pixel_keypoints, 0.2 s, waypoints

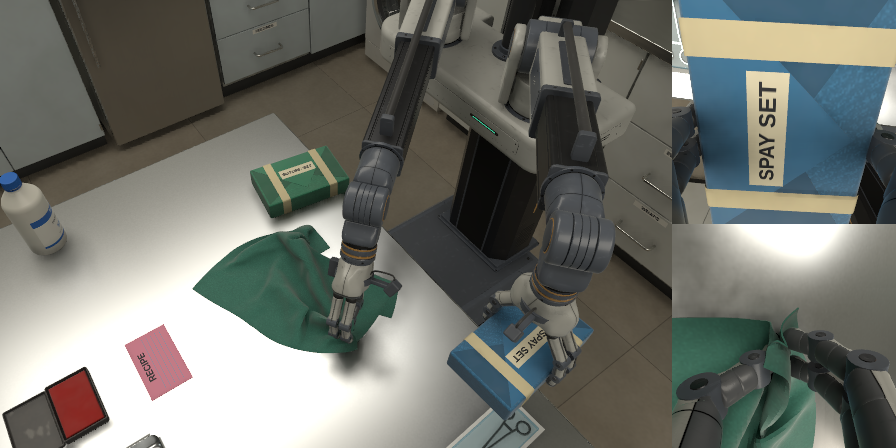R 16 190 1000, -13 91 40, -40 32 -86, 0, tips 0 -7 144, 12 7 145, -12 6 145. L 278 176 838, 0 64 77, -64 -59 49, 109, tips 0 65 146, 12 -61 148, -12 -61 148. Camera 1810, 0 -64 -77

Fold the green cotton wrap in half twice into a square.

R517576500t500508496i500494497m500493497 L708610498656636494717715503t500487502i500513501m500513502
